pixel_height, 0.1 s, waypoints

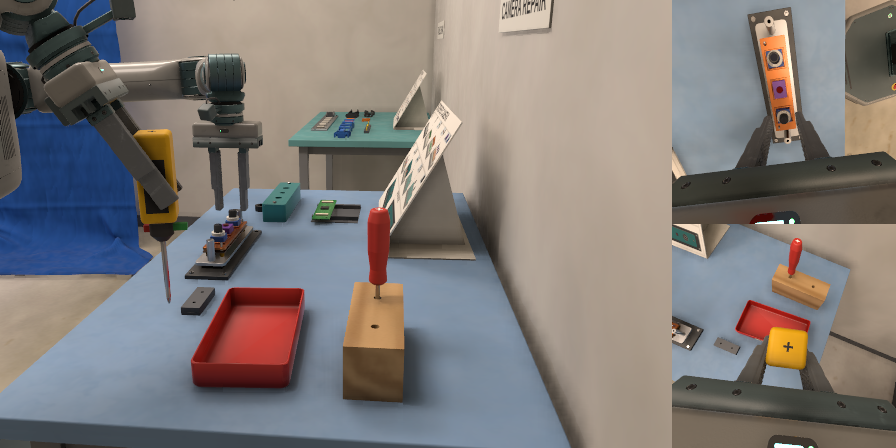R -206 170 688, 51 85 9, 16 0 -99, 42. L -213 311 1148, 0 100 0, -99 0 10, 40. Camera 402, 0 30 96, 100 0 0

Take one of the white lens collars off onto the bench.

R165189233501499501490 L231209078500499500501
